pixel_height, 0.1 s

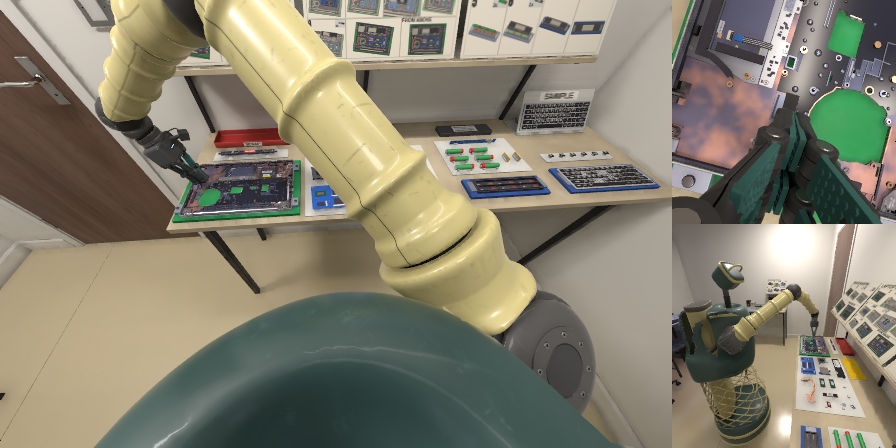R -442 495 547, 33 94 5, 9 2 -100, 0. Base. Head -27 54. Camera 540, 0 81 59, 100 0 0

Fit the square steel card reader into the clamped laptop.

R205173056500500502540 B500500500
